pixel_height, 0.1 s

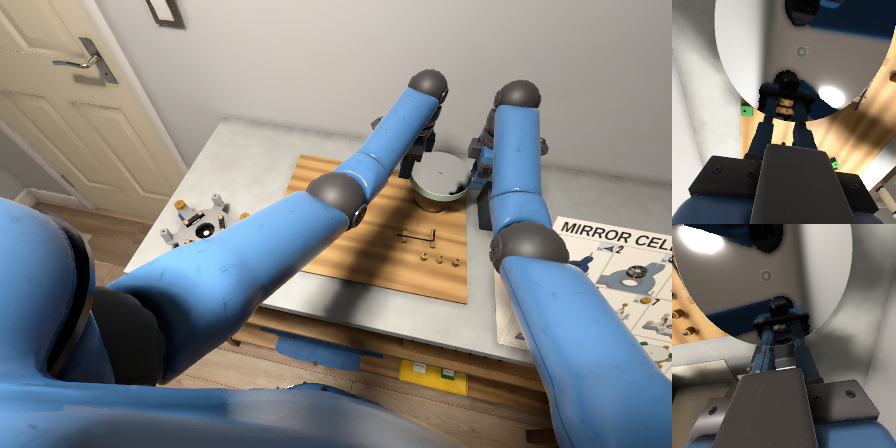R 351 602 536, 2 100 0, 21 0 98, 30. L 178 603 573, -2 100 0, -21 0 -98, 30. Base. Camera 711, 0 83 55, 100 0 0

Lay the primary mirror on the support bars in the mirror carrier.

R475171133501500502500 L410162133500500498499 B500500500
